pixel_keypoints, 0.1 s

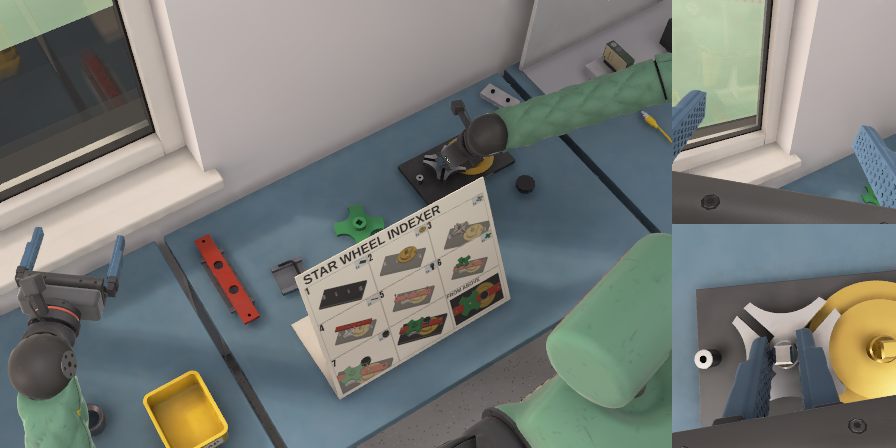R 247 -150 1986, -31 15 94, 77 -54 34, 20. L -382 25 1310, 6 -80 60, 99 10 4, 110. Base. Camera 1647, -1 -54 -84

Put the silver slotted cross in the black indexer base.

R632382501604404503611397500 L224627500287531500200517500 B500500500
